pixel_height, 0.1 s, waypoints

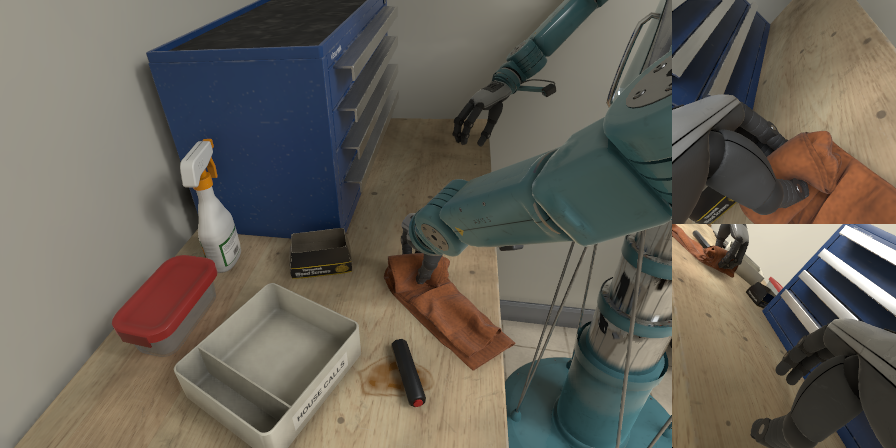R 275 451 942, -33 92 -21, -78 -39 -49, 51, tips 15 14 124, 21 79 125, 4 79 125. L 89 477 540, -10 99 10, 15 11 -98, 13, tips 15 -29 124, 22 -57 126, 5 -56 125. Base. Camera 512, -5 57 82, 100 9 0

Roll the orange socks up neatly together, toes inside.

R471138062t500499500i500500501m500500500 L417266036512498502487t500497500i500503499m500503498 B500500500
